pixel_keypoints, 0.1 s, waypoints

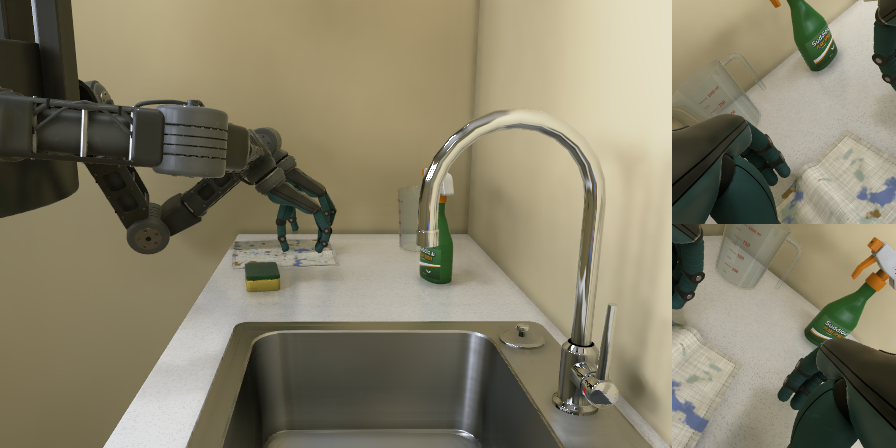R -71 44 1238, 1 98 22, 100 -2 7, 53, tips 15 13 125, 21 81 126, 4 81 125, -12 82 122. L -62 4 1405, 1 98 21, -99 -1 12, 53, tips 15 -13 124, 21 -81 126, 4 -81 125, -12 -82 122. Camera 381, 0 -98 -22

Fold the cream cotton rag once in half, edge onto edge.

R460442518443526518481525518t500500500i500499500m500500500r500500500 L465424517451498516481498516t500500500i500500500m500500500r500500500
